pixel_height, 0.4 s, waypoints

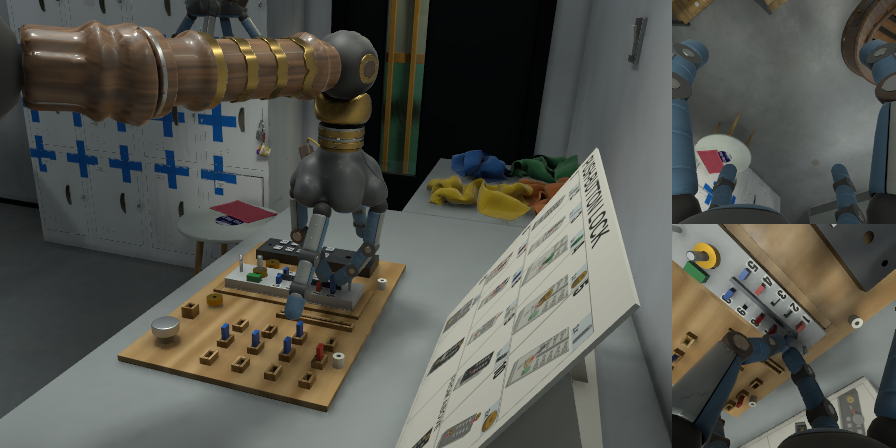R 6 339 730, -2 100 2, 94 3 -33, 2, tips 0 -11 179, 139 0 163, 0 11 179, -141 0 162. L -260 118 1331, 0 100 0, -7 0 -100, 195, tips 0 110 179, 110 0 179, 0 -110 179, -110 0 179. Camera 402, 1 34 94, 100 -3 0

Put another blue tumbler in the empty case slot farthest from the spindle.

R332270064500500500498t500501499i500500500m500498499r499500499 L218066284
